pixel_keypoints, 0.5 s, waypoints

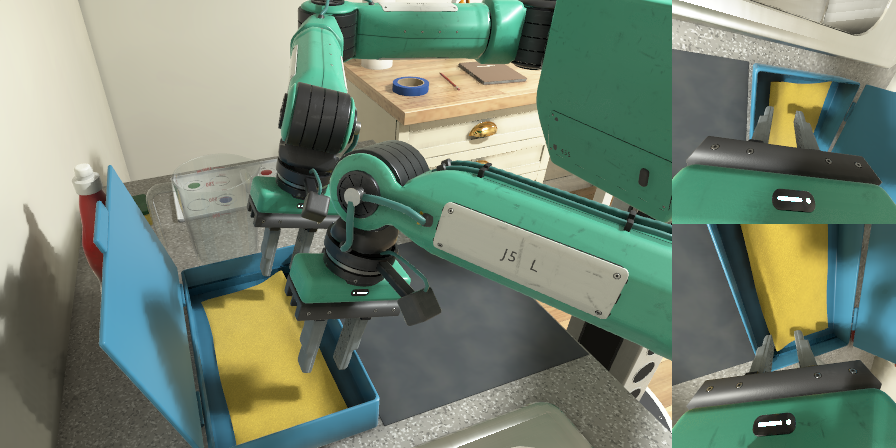R -74 55 657, -25 84 48, -90 -2 -43, 31. L -12 143 525, -25 86 45, -90 -4 -43, 31. Base. Camera 485, -2 -82 -57

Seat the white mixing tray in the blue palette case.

R449398445463520460421526461 L501509432461662455511649452 B500500500
